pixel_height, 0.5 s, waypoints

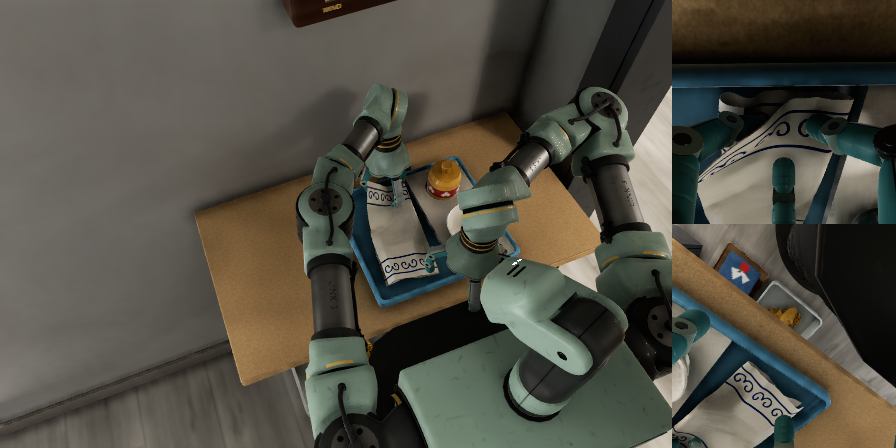R 189 891 446, 1 100 -1, -87 0 -50, 118, tips 0 -67 147, 58 33 147, -58 33 147. L 70 976 706, 7 98 -16, 65 8 76, 33, tips 0 27 144, 20 -11 143, -21 -12 143. Base. Camera 1006, -4 84 54, 100 5 0

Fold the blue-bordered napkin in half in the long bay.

R464281115500500500501t500500500i500500500m500500500 L389196026500499499502t500499501i502499502m499500502 B500500500
